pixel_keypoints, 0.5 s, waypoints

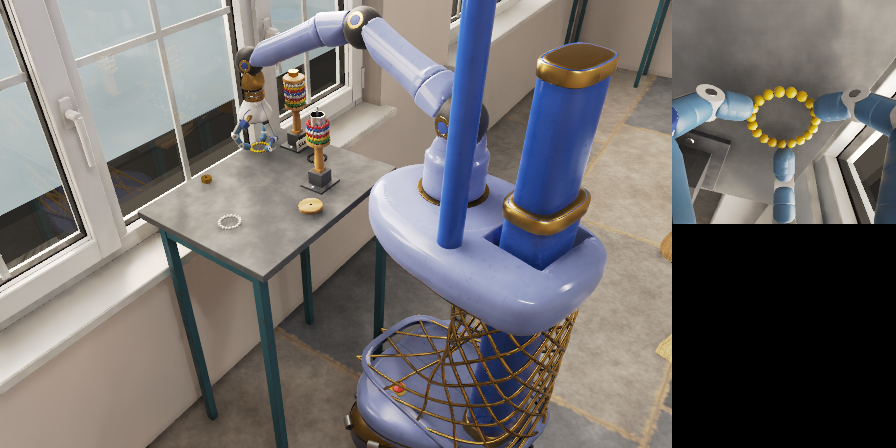R -218 -220 1626, 2 80 60, -74 -39 55, 49, tips 0 -33 135, 28 16 135, -28 16 134. Base. Camera 1609, -2 -80 -60

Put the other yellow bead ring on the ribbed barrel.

R418327497429389499416380494t500511495i486492493m513492493 B500500500
